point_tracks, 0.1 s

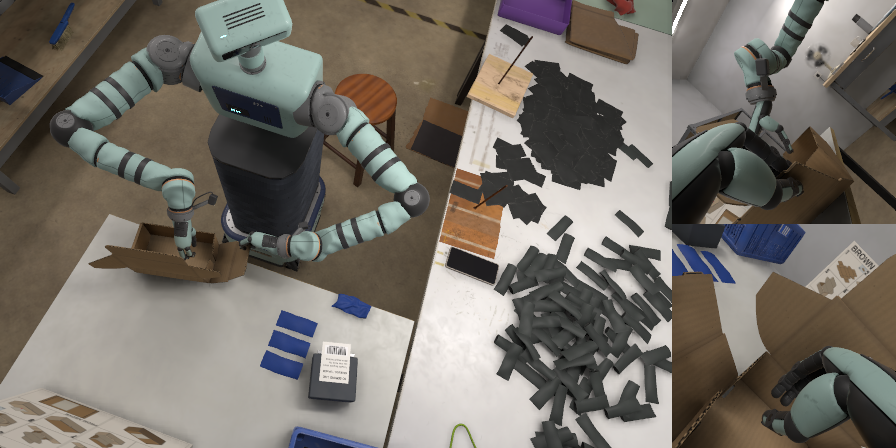R -398 68 1180, -4 43 90, -10 90 -43, 14, tips 13 27 104, 18 53 105, 4 54 105. L -250 60 1199, -65 26 71, 75 35 56, 0, tips 13 -33 104, 17 -42 106, 3 -44 105. Base. Camera 1992, 10 -41 -91
0: (179.0, 229.8, 1.072)
1: (193.1, 242.0, 1.187)
2: (190.1, 253.4, 1.173)
3: (0.013, 0.027, 0.104)
4: (0.018, 0.053, 0.105)
5: (0.004, 0.054, 0.105)
10: (269.4, 234.1, 1.114)
11: (249.4, 245.4, 1.205)
12: (243.2, 243.1, 1.194)
13: (0.013, -0.033, 0.104)
14: (0.017, -0.042, 0.106)
15: (0.003, -0.044, 0.105)
base: (0.000, 0.000, 0.000)

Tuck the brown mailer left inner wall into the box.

0: (165.9, 229.9, 1.077)
1: (179.8, 239.3, 1.195)
2: (175.6, 254.6, 1.176)
3: (0.013, 0.019, 0.104)
4: (0.018, 0.061, 0.105)
5: (0.004, 0.060, 0.105)
10: (269.4, 234.0, 1.114)
11: (249.4, 245.4, 1.205)
12: (243.1, 243.0, 1.194)
13: (0.016, -0.056, 0.093)
14: (0.016, -0.023, 0.096)
15: (0.004, -0.039, 0.102)
